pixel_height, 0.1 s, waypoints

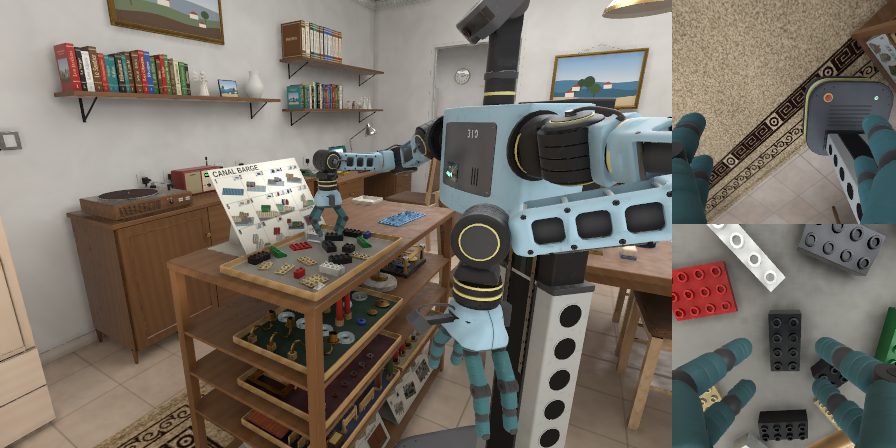R -29 350 1155, 0 100 0, 95 0 31, 46, tips 19 -31 131, 19 31 131, -19 31 131, -19 -31 131. L 175 361 437, 0 100 0, -20 0 98, 112, tips 19 66 131, 19 -66 131, -19 -66 131, -19 66 131. Base. Camera 421, 0 27 96, 100 2 0

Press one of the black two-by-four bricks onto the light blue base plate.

R328238040501501500494t500502500i500497500m500497500r500503500 L467386060500500500500 B500500501
